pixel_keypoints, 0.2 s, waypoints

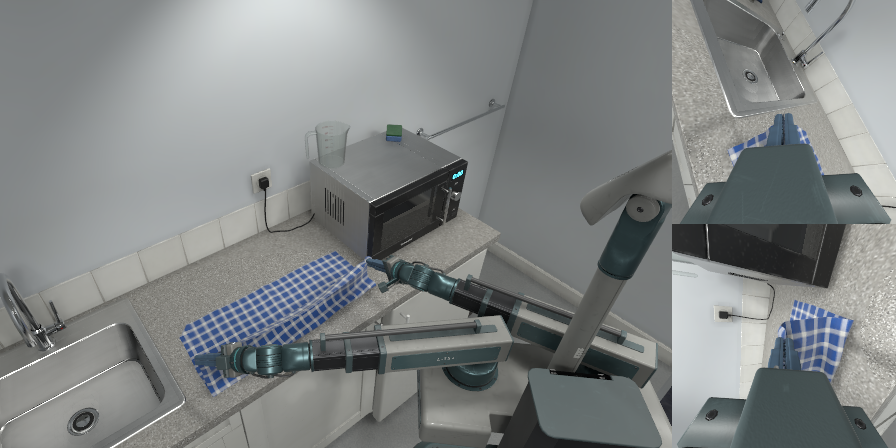R 115 129 1517, -56 -12 82, 32 88 34, 2. L -365 365 1221, -86 15 49, -12 -99 9, 2. Camera 2107, 0 -78 -62

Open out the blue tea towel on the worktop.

R561568487535549486536553484 L402697493364688484364706481
